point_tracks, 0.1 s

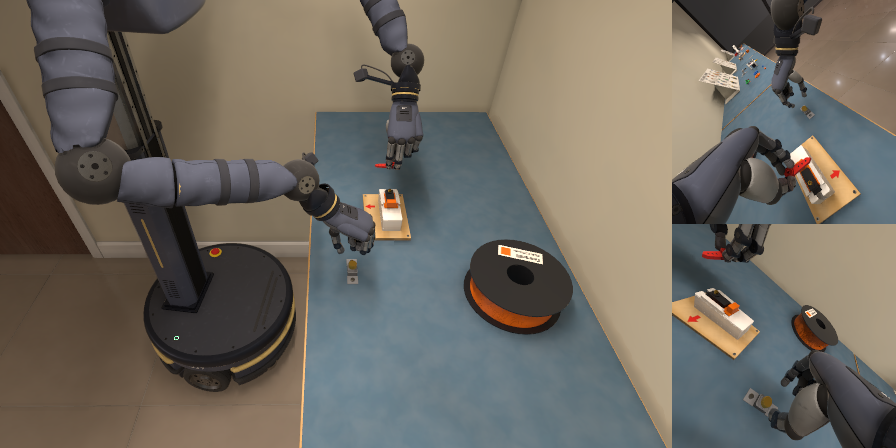R 36 51 889, -1 72 69, 100 -2 4, 21, tips 15 22 124, 15 72 126, 6 44 74, -10 40 66, -21 39 60. L 134 -146 987, -1 72 70, 7 -70 72, 7, tips 15 -34 125, 24 -57 125, 6 -55 125, -10 -43 56, -22 -42 51. Base. Camera 729, 1 -72 -69
0: (354.4, 204.4, 0.806)
1: (342.4, 247.5, 0.888)
2: (361.9, 247.0, 0.889)
3: (0.015, 0.022, 0.124)
4: (0.015, 0.072, 0.126)
5: (0.006, 0.044, 0.074)
6: (-0.010, 0.040, 0.066)
7: (-0.021, 0.039, 0.060)
10: (397.6, 114.9, 0.903)
11: (391.9, 157.3, 0.996)
12: (392.2, 164.1, 0.977)
13: (0.015, -0.034, 0.125)
14: (0.024, -0.057, 0.125)
15: (0.006, -0.055, 0.125)
16: (-0.010, -0.043, 0.056)
17: (-0.022, -0.042, 0.051)
base: (0.000, 0.000, 0.000)

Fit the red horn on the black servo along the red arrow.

0: (354.5, 204.4, 0.806)
1: (342.5, 247.5, 0.888)
2: (361.9, 247.0, 0.889)
5: (0.006, 0.044, 0.075)
6: (-0.010, 0.040, 0.067)
7: (-0.021, 0.038, 0.059)
10: (397.0, 120.9, 0.913)
11: (391.3, 163.2, 1.004)
12: (391.6, 168.2, 0.989)
13: (0.016, -0.050, 0.120)
14: (0.022, -0.049, 0.122)
15: (0.006, -0.048, 0.122)
16: (-0.010, -0.043, 0.055)
17: (-0.021, -0.041, 0.052)
